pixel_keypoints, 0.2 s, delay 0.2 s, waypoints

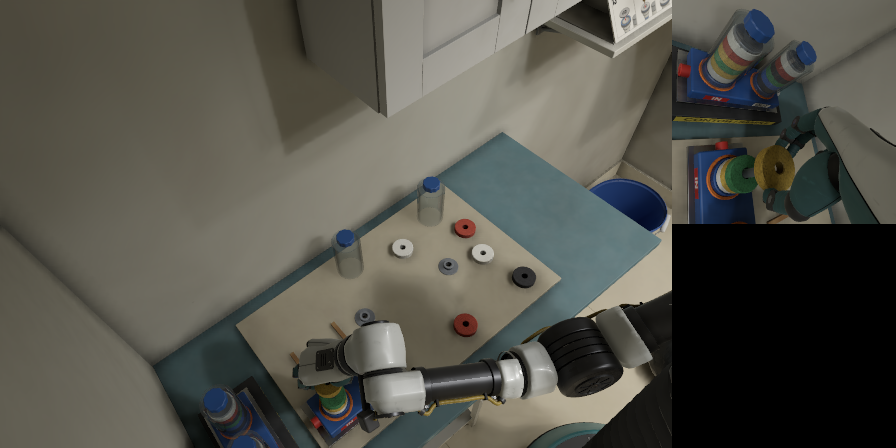R -17 288 951, 12 44 89, -99 4 11, 42, tips 15 17 124, 24 75 126, 6 74 125, -10 43 56, -22 42 51. Base. Camera 1965, -12 -59 -80

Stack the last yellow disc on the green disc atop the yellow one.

R482721521505738519479738517t502515498i499492498m500493499r500500500l500500500 B500500500
